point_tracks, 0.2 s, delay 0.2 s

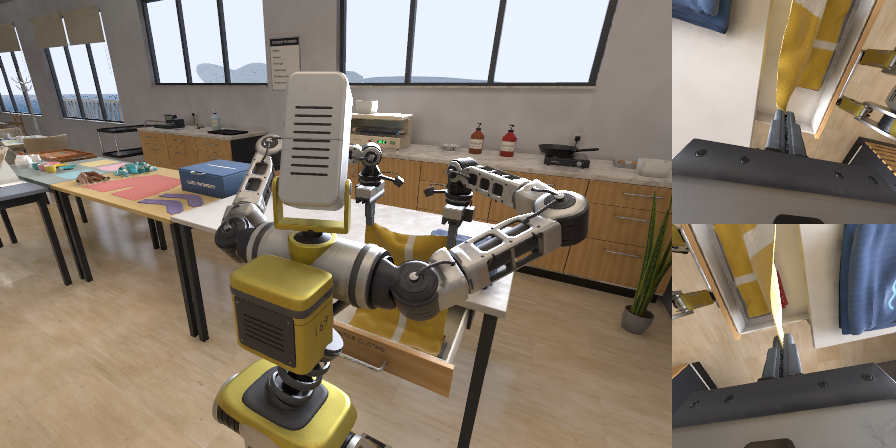R 325 53 962, 0 91 41, 50 -35 79, 2. L 107 -10 1072, 3 92 39, -49 35 -79, 2. Base. Camera 1448, 1 -93 -37
0: (456.3, 201.8, 0.913)
1: (449.2, 243.2, 0.953)
2: (451.0, 240.1, 0.971)
10: (369.5, 183.0, 1.025)
11: (367.5, 220.9, 1.064)
12: (370.4, 218.5, 1.081)
base: (0.000, 0.000, 0.000)

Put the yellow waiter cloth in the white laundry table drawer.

0: (456.2, 205.8, 0.920)
1: (449.2, 246.6, 0.961)
2: (450.9, 243.7, 0.978)
10: (369.6, 186.7, 1.033)
11: (367.8, 224.2, 1.072)
12: (370.5, 222.0, 1.088)
